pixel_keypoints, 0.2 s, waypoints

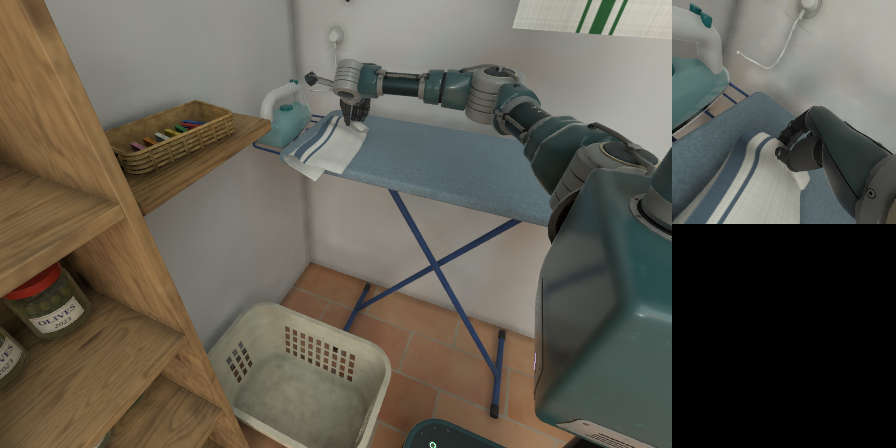R 37 -312 1022, -3 59 81, 26 -78 57, 1, tips 15 42 123, 20 57 126, 4 59 125, -13 52 122, -27 53 110. Camera 1320, 0 -78 -63

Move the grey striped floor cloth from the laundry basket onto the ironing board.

R514286491512341499512338493t502519492i499485494m500494498r500499500l500500500
